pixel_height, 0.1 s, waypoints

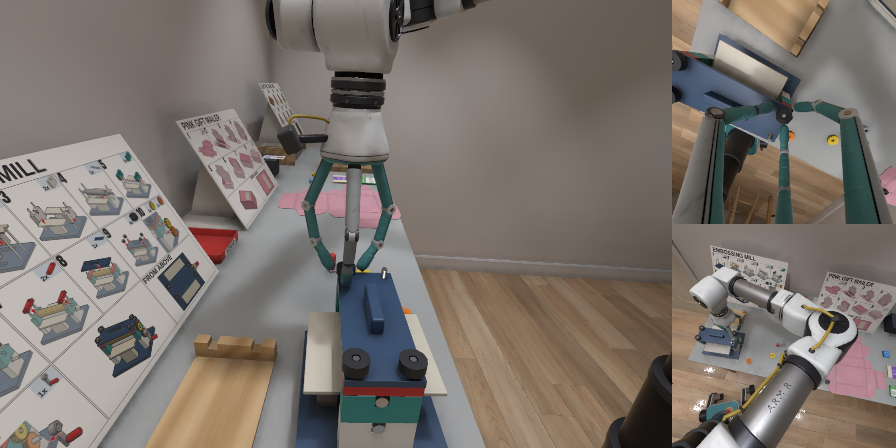R 25 226 402, 0 100 0, 0 0 100, 36, tips 0 -25 200, 21 12 199, -21 13 200. Base. Camera 364, 2 38 92, 100 -5 0

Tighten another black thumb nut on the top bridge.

R345266138500447501501t500500500i500500500m500500500 B500501500
